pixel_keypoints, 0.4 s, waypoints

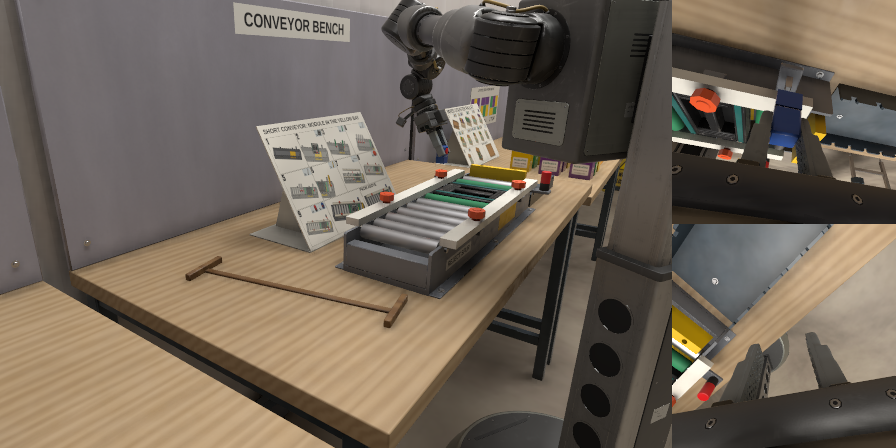R 685 -289 1363, -1 95 32, 91 -13 39, 46. L 317 -215 1365, 39 92 2, 59 -26 77, 25. Base. Camera 1214, 1 -95 -33

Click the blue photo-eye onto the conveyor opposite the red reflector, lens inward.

R736289500 L590346504606400497604403511 B500500500
